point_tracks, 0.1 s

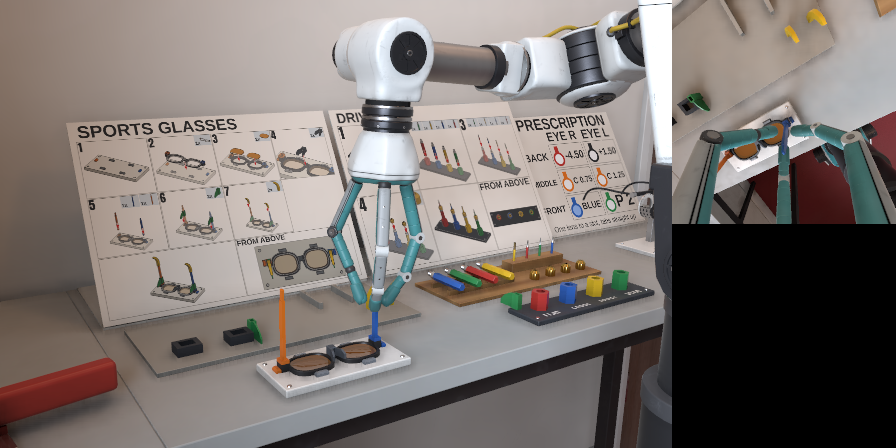R 47 90 853, -6 98 19, 87 14 -47, 20, tips 0 -16 199, 14 8 200, -14 8 199. Camera 369, 0 -97 -24
0: (380.1, 199.8, 0.829)
1: (358.8, 293.6, 0.862)
2: (388.1, 300.0, 0.843)
3: (0.000, -0.016, 0.199)
4: (0.014, 0.008, 0.200)
5: (-0.014, 0.008, 0.199)

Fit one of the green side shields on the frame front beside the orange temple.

0: (377.6, 176.3, 0.823)
1: (357.2, 271.8, 0.856)
2: (386.1, 277.7, 0.836)
3: (0.000, -0.017, 0.199)
4: (0.014, 0.008, 0.199)
5: (-0.014, 0.008, 0.200)
